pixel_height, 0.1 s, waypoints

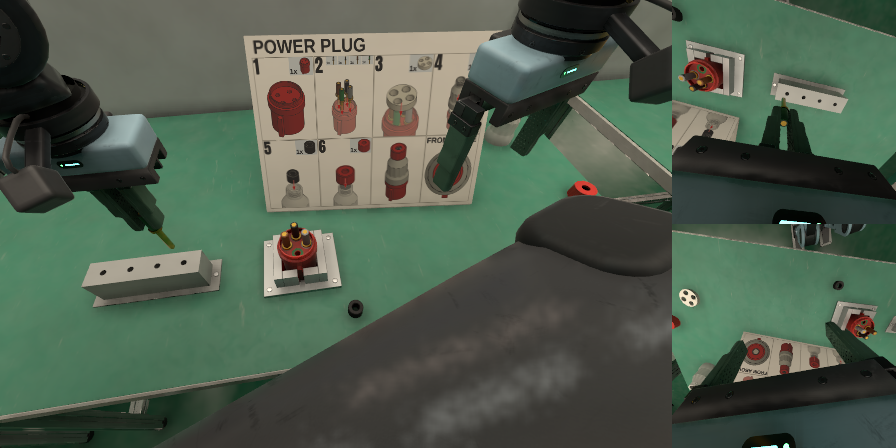R 168 213 244, 0 100 0, -88 0 -47, 110. L -229 271 206, 0 100 0, -99 0 -15, 10. Camera 453, 0 81 59, 100 0 0

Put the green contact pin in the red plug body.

R486158240 L206213182500499500490
